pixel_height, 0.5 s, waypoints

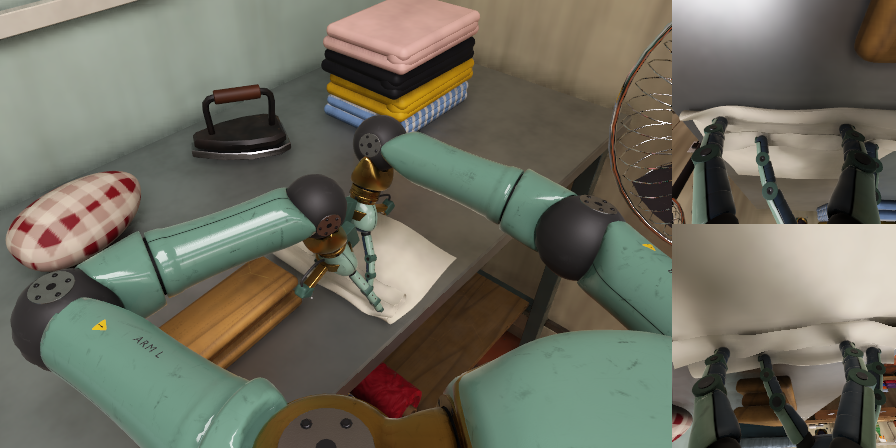R 4 518 522, -28 92 -29, 72 0 -69, 83, tips 0 -49 96, 0 49 97. L 11 521 485, 21 95 22, -73 0 68, 83, tips 0 50 96, 0 -50 97. Camera 531, -1 65 76, 100 1 0

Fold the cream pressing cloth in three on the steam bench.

R342265009500500500500t500499500i500500500 L347286008500500500500t500499500i500500500
